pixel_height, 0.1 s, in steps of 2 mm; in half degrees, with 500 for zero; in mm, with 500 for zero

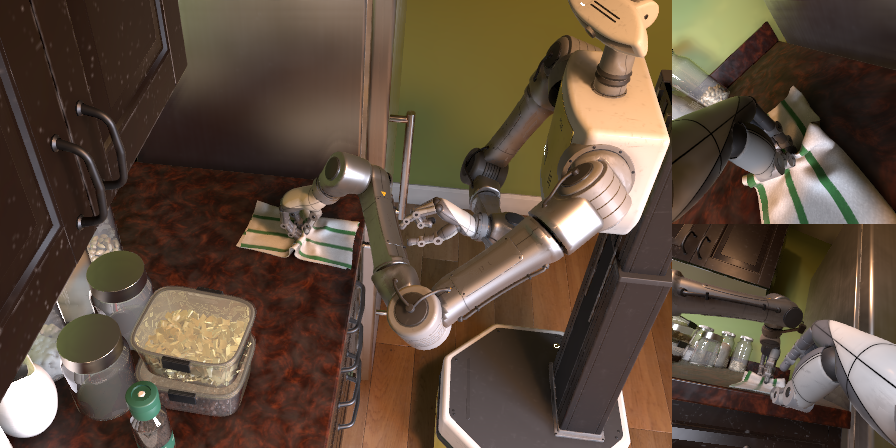R 172 1138 1179, -89 43 -15, -45 -85 29, 15, tips 15 29 134, 16 73 136, 7 47 80, -11 43 71. L -70 1161 1217, 0 100 1, 96 0 -28, 0, tips 17 -41 133, 25 -54 135, 5 -53 135, -11 -51 132. Camera 2099, 1 69 73, 100 -1 0

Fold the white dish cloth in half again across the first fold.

R408232481500500500501t500500500i500500500m500500500r500500500 L305220483500500500500t506458476i493524486m500514493r500499500
